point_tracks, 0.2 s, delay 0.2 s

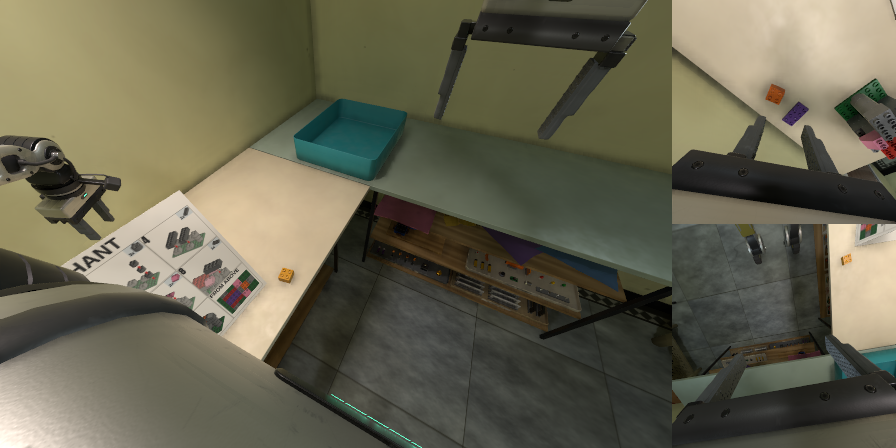R 193 -133 276, 0 64 77, -91 -32 27, 110. L -597 6 568, -18 65 74, 8 76 -64, 50. Base. Head 25 50. Camera 1345, 0 -64 -77
0: (569.6, -32.8, 0.184)
1: (553.1, 125.9, 0.258)
2: (437.0, 105.4, 0.294)
10: (65.5, 189.5, 0.478)
11: (91.0, 236.4, 0.545)
12: (107.4, 215.0, 0.590)
base: (0.000, 0.000, 0.000)
head: (0.437, 0.873)

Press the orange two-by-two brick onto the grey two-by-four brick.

0: (569.2, -32.7, 0.184)
1: (552.9, 125.9, 0.258)
2: (436.9, 105.4, 0.294)
10: (91.2, 198.8, 0.529)
11: (108.7, 239.0, 0.599)
12: (127.2, 219.1, 0.644)
